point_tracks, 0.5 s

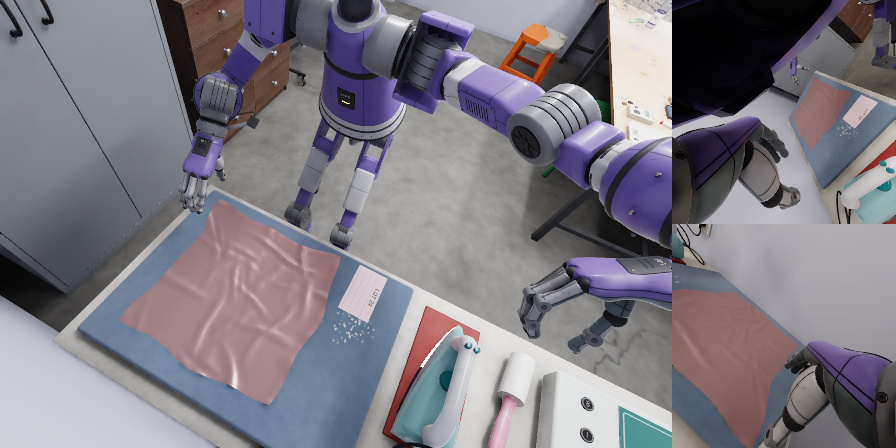R -303 -77 810, -17 65 74, -27 70 -67, 96, tips 15 -12 123, 21 106 124, 4 106 125, -13 107 122. L 270 131 415, -36 82 44, 88 45 -11, 46, tips 15 -17 125, 21 -77 126, 4 -77 125, -12 -78 122. Camera 1563, 13 -56 -81
0: (203.4, 151.0, 0.721)
1: (221.2, 176.6, 0.848)
2: (196.3, 207.2, 0.771)
3: (0.015, -0.012, 0.123)
4: (0.021, 0.106, 0.124)
5: (0.004, 0.106, 0.125)
6: (-0.013, 0.107, 0.122)
10: (625.6, 252.9, 0.362)
11: (578.9, 341.9, 0.412)
12: (528.0, 316.0, 0.419)
13: (0.015, -0.017, 0.125)
14: (0.021, -0.077, 0.126)
15: (0.004, -0.077, 0.125)
16: (-0.012, -0.078, 0.122)

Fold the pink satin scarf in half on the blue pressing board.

0: (204.5, 150.8, 0.729)
1: (223.6, 174.7, 0.858)
2: (198.4, 205.6, 0.784)
10: (625.8, 253.0, 0.362)
11: (579.1, 341.9, 0.412)
12: (528.3, 316.0, 0.419)
14: (0.022, -0.077, 0.126)
16: (-0.012, -0.079, 0.122)
